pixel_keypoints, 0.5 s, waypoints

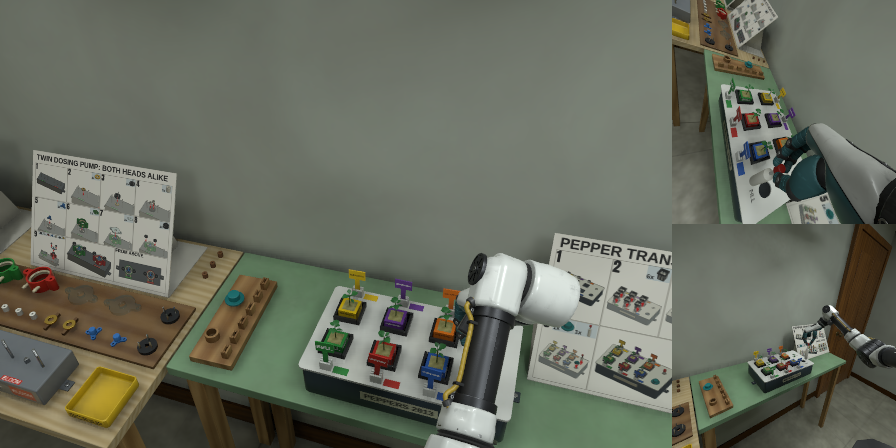R 223 190 947, 6 78 62, -42 -55 72, 4, tips 14 35 124, 24 55 125, 6 54 125, -11 43 56, -22 42 51. Base. Camera 997, -6 -78 -63

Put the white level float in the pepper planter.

R644595504639678505633666501t502513496i497489496m500496498r500500500l501500500 B571454505
